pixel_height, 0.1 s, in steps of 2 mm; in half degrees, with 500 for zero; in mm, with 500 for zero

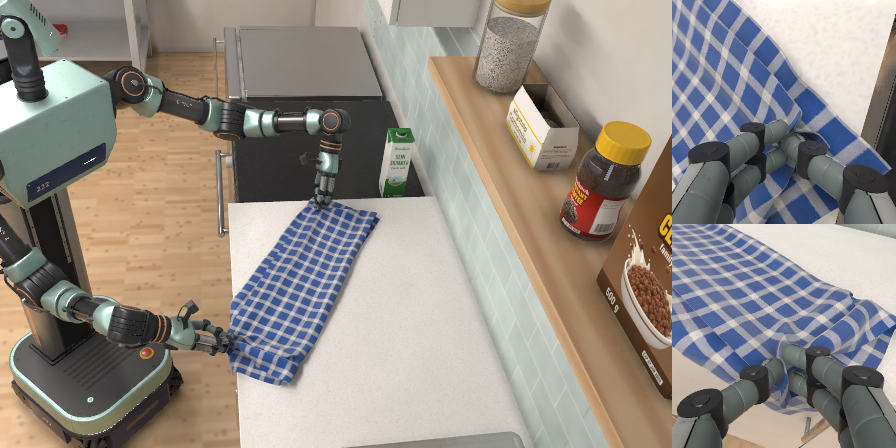R -145 1251 936, 82 50 29, 42 -18 -89, 0, tips 0 -9 146, 12 6 147, -12 7 148. L 63 1252 1429, -12 86 -49, -30 44 85, 0, tips 0 8 146, 12 -5 147, -12 -4 148. Camera 2194, 6 68 73, 100 -9 0

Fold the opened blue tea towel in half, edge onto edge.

R223337471t500520489i500484492m500483492 L318202471500500500500t500466477i500526485m500528483
